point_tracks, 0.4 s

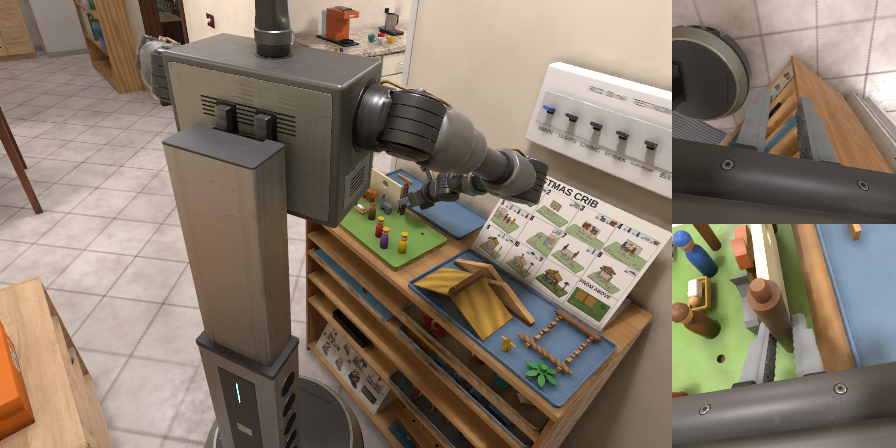R 234 -79 1436, -48 15 86, 80 -33 50, 16. L -311 -185 1456, -3 80 60, 47 -51 72, 25. Base. Camera 862, 4 -80 -59
0: (427.2, 192.3, 1.332)
1: (399.7, 201.4, 1.427)
2: (407.3, 198.1, 1.445)
10: (241.5, 137.3, 1.384)
11: (248.9, 166.6, 1.472)
12: (240.9, 172.1, 1.440)
base: (0.000, 0.000, 0.000)

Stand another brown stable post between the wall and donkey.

0: (426.9, 194.8, 1.339)
1: (401.3, 203.1, 1.437)
2: (405.6, 201.2, 1.447)
